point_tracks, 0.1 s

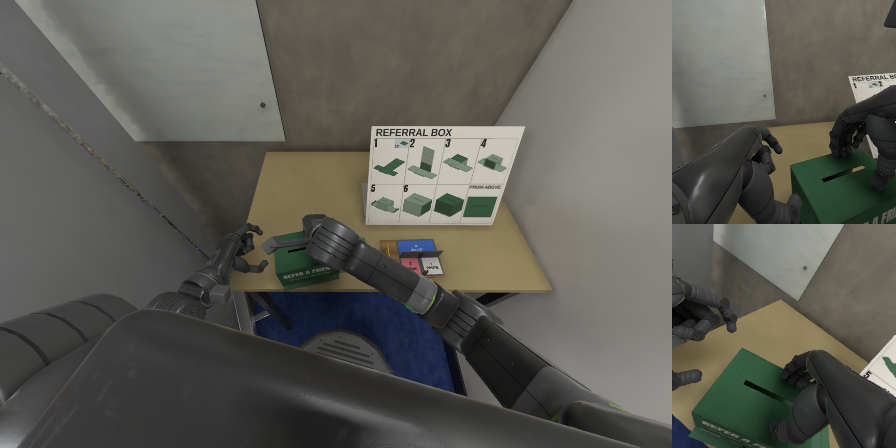R -68 54 586, -16 55 82, -16 -83 53, 58, tips 9 10 124, 21 83 125, 4 83 125, -13 84 122, -28 86 109. L -185 60 567, 54 3 84, 21 96 -16, 41, tips 16 -9 117, 15 -86 118, 6 -43 74, -10 -40 66, -21 -39 59. Base. Head 14 55. Camera 1421, 0 -56 -83
0: (312.5, 217.4, 0.487)
1: (310.5, 257.2, 0.565)
2: (307.4, 231.0, 0.606)
3: (0.009, 0.010, 0.124)
4: (0.021, 0.083, 0.125)
5: (0.004, 0.083, 0.125)
6: (-0.013, 0.084, 0.122)
7: (-0.028, 0.086, 0.109)
10: (214.8, 250.2, 0.466)
11: (263.6, 258.7, 0.562)
12: (259.9, 235.0, 0.572)
13: (0.016, -0.009, 0.117)
14: (0.015, -0.086, 0.118)
15: (0.006, -0.043, 0.074)
16: (-0.010, -0.040, 0.066)
17: (-0.021, -0.039, 0.059)
base: (0.000, 0.000, 0.000)
head: (0.245, 0.960)

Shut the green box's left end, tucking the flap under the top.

0: (311.3, 221.1, 0.491)
1: (307.9, 259.7, 0.569)
2: (307.4, 233.3, 0.610)
3: (0.017, 0.010, 0.125)
4: (0.021, 0.083, 0.124)
10: (216.2, 247.8, 0.468)
11: (265.1, 256.5, 0.563)
12: (261.2, 232.8, 0.573)
13: (0.015, -0.008, 0.117)
15: (0.006, -0.044, 0.074)
17: (-0.022, -0.039, 0.060)
